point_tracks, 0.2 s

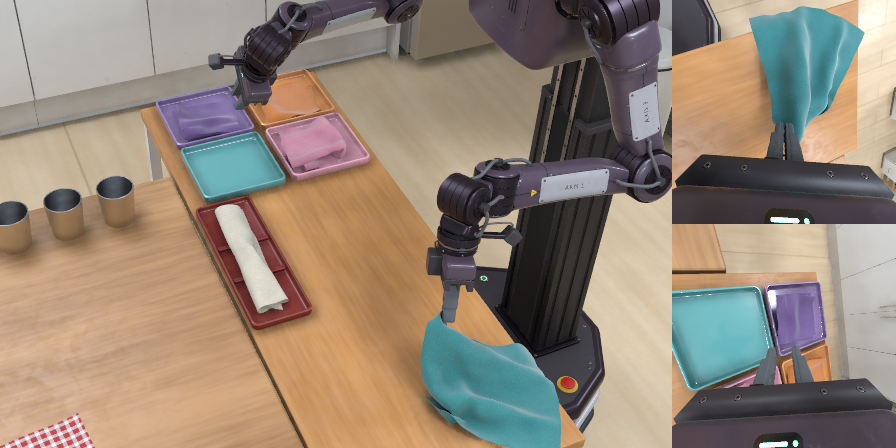R -198 -257 2078, -35 35 87, -23 -93 29, 22. L 185 146 1673, -6 89 45, 3 45 -89, 2. Base. Camera 1339, 3 -74 -67
0: (254.8, 68.5, 1.974)
1: (240.2, 106.2, 2.072)
2: (236.1, 88.0, 2.084)
10: (456.2, 247.6, 1.619)
11: (448.4, 315.6, 1.663)
12: (446.8, 308.6, 1.682)
base: (0.000, 0.000, 0.000)

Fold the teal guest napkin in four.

0: (254.6, 68.7, 1.974)
1: (240.1, 106.4, 2.072)
2: (235.9, 88.2, 2.084)
10: (450.3, 230.9, 1.619)
11: (440.2, 300.7, 1.657)
12: (440.3, 294.0, 1.679)
